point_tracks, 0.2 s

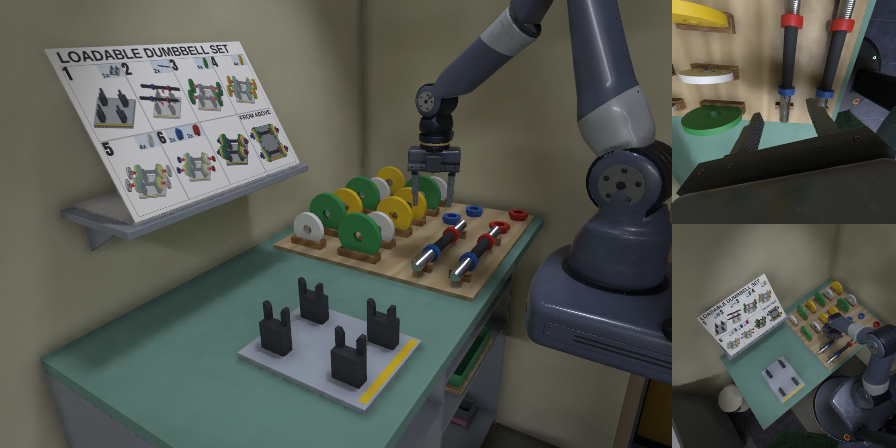R 219 -53 1069, 3 93 36, 97 6 -22, 63. Base. Camera 517, -3 -93 -37
0: (433.6, 147.4, 1.026)
1: (412.7, 198.8, 1.079)
2: (450.0, 200.4, 1.060)
base: (0.000, 0.000, 0.000)

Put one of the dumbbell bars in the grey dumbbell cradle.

0: (437.5, 153.0, 1.047)
1: (417.9, 202.4, 1.105)
2: (453.2, 205.3, 1.077)
